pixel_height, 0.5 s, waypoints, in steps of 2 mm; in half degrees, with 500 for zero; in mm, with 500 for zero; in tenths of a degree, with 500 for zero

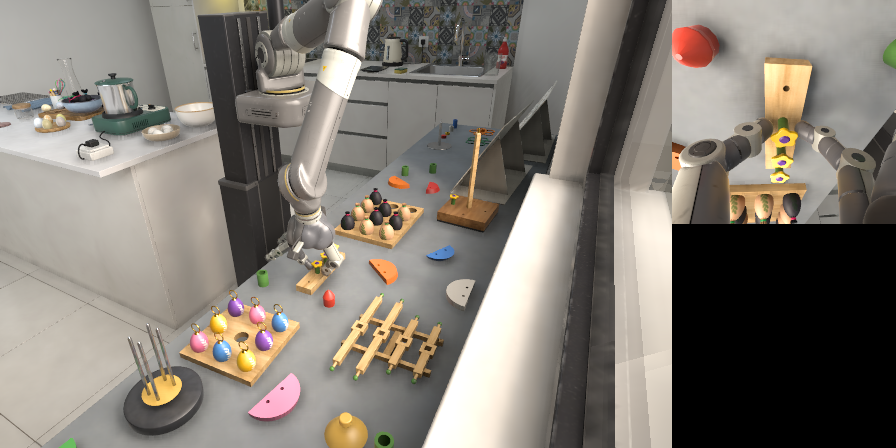R -69 610 903, 4 96 27, -89 -9 44, 24, tips 0 -25 176, 30 124 157, 0 22 178, -30 125 157. Base. Camera 1451, -2 48 88, 100 3 0

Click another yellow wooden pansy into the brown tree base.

R316265420500500500481t500506500i500499500m500493498r500498502 B500500500
